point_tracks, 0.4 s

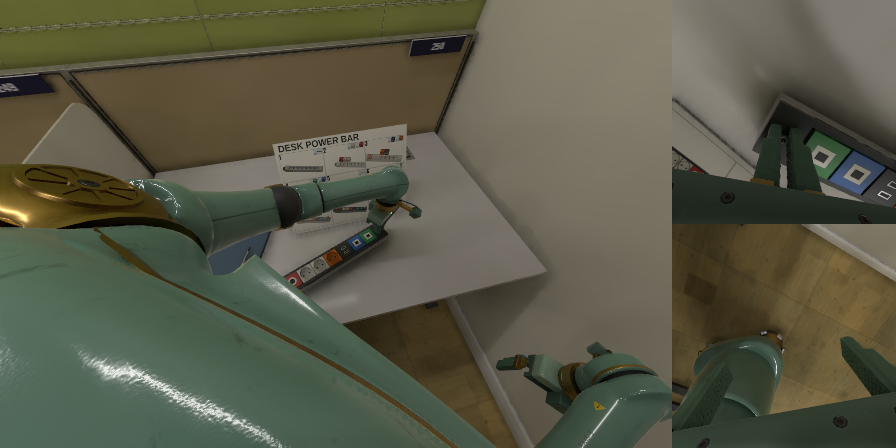R 436 361 506, 0 57 82, 80 50 -35, 110. L 142 15 740, 1 58 82, -64 63 -44, 8. Base. Head 37 56. Camera 1423, 0 -56 -83
0: (575.8, 384.8, 0.408)
1: (498.7, 362.9, 0.529)
2: (562.0, 405.9, 0.484)
10: (384.7, 204.0, 0.642)
11: (376.0, 230.3, 0.734)
12: (380.7, 224.9, 0.746)
base: (0.000, 0.000, 0.000)
head: (0.650, 0.970)

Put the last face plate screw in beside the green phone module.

0: (575.6, 384.8, 0.407)
1: (498.6, 362.9, 0.529)
2: (561.9, 406.0, 0.484)
10: (384.6, 203.8, 0.642)
11: (374.9, 227.4, 0.740)
12: (381.0, 227.6, 0.740)
